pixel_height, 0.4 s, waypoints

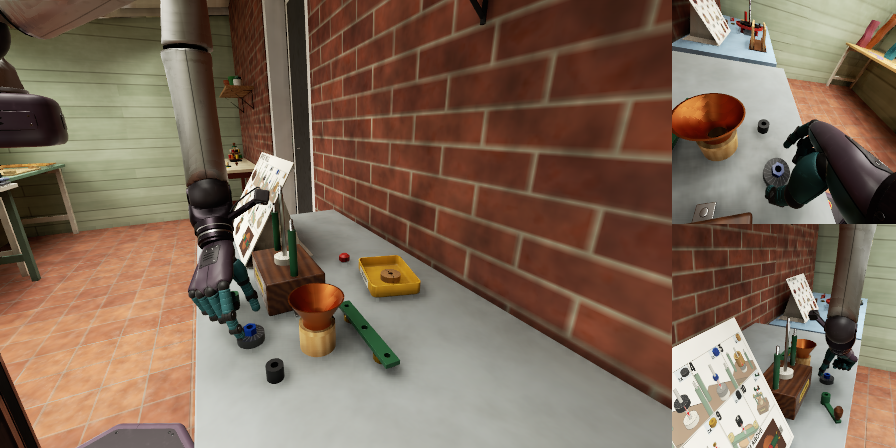R -155 302 434, 37 93 -2, -6 0 -100, 41, tips 15 8 124, 15 86 125, 6 44 74, -10 40 66, -21 39 59. Base. Camera 348, 0 31 95, 100 2 0

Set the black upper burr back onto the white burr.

R248327024500500500501t500500500i500501500m500500499r500501500l501500500
